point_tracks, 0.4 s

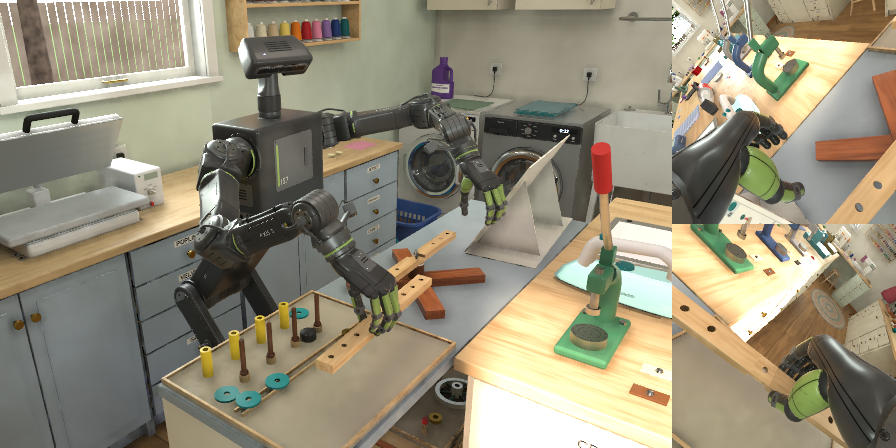R 67 172 1034, 2 93 36, 90 15 -42, 25, tips 17 26 124, 21 67 126, 4 66 125, -13 64 122, -28 62 110. L 349 -22 1437, 2 93 36, -57 -29 77, 65, tips 15 -7 125, 21 -86 125, 4 -86 126, -12 -87 122, -27 -89 109. Base. Camera 663, -2 -93 -36
0: (373.4, 258.2, 0.991)
1: (361.3, 316.8, 1.044)
2: (384.8, 322.4, 1.025)
3: (0.017, 0.026, 0.124)
4: (0.021, 0.067, 0.126)
5: (0.004, 0.066, 0.125)
6: (-0.013, 0.064, 0.122)
7: (-0.028, 0.062, 0.110)
10: (479.8, 167.3, 1.393)
11: (463.6, 209.6, 1.469)
12: (489.6, 219.0, 1.404)
13: (0.015, -0.007, 0.125)
14: (0.021, -0.086, 0.125)
15: (0.004, -0.086, 0.126)
16: (-0.012, -0.087, 0.122)
17: (-0.027, -0.089, 0.109)
base: (0.000, 0.000, 0.000)

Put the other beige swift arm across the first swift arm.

0: (379.6, 245.2, 1.028)
1: (370.7, 304.0, 1.076)
2: (387.1, 305.6, 1.069)
3: (0.017, 0.067, 0.105)
4: (0.020, 0.040, 0.115)
5: (0.004, 0.053, 0.120)
6: (-0.012, 0.059, 0.120)
10: (479.8, 167.4, 1.393)
11: (463.5, 209.7, 1.469)
12: (489.7, 219.2, 1.404)
13: (0.015, -0.006, 0.125)
14: (0.021, -0.087, 0.126)
15: (0.004, -0.087, 0.125)
17: (-0.028, -0.090, 0.109)
